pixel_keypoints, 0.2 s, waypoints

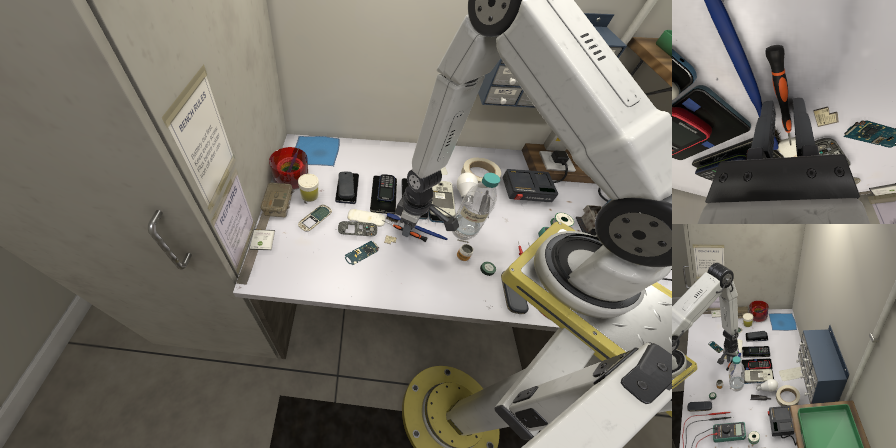R 193 13 824, 0 61 79, -51 68 -52, 18. Camera 679, 0 -61 -79

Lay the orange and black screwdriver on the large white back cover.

R580464506573500505568515506
